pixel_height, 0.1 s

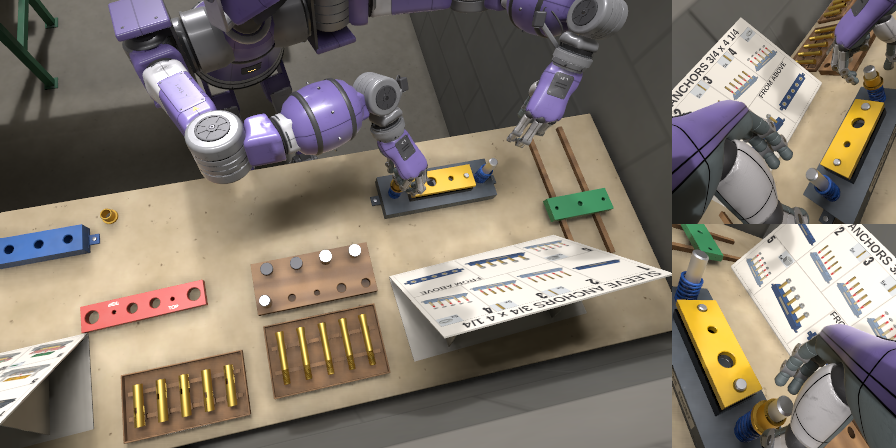R 179 803 371, -1 100 -6, 71 -3 -71, 44, tips 15 17 124, 24 76 125, 6 77 125, -10 40 66. L 411 711 451, 0 100 0, 36 0 93, 50, tips 15 -14 124, 24 -79 125, 6 -79 125, -10 -40 66. Base. Camera 920, 4 95 31, 100 -4 0

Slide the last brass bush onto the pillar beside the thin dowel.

R404170152503506499505t500498500i500503500m500502500r500501500 L519124209500500500501t500500500i500500500m500500500r500500499
